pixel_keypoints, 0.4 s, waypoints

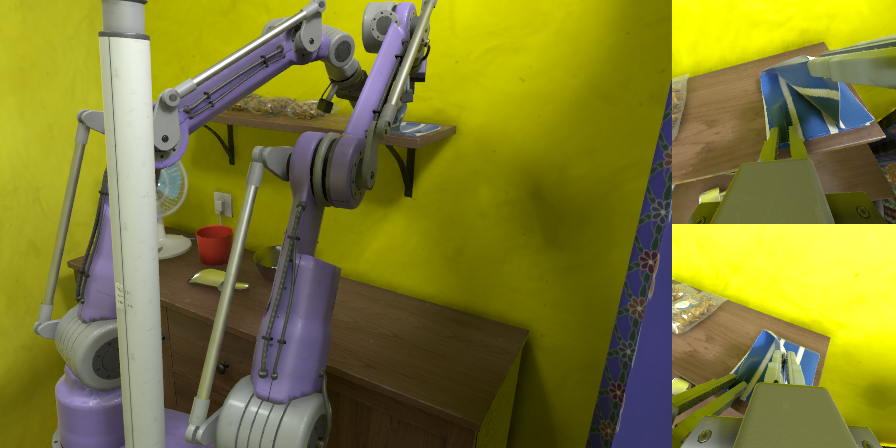R 162 -294 1171, 14 23 96, 98 8 -16, 7. L 80 -235 1186, 37 47 80, 78 31 -55, 14. Camera 1508, 2 -94 -34

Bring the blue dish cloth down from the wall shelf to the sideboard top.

R569267500565308500574308501 L521298492541352498532347493
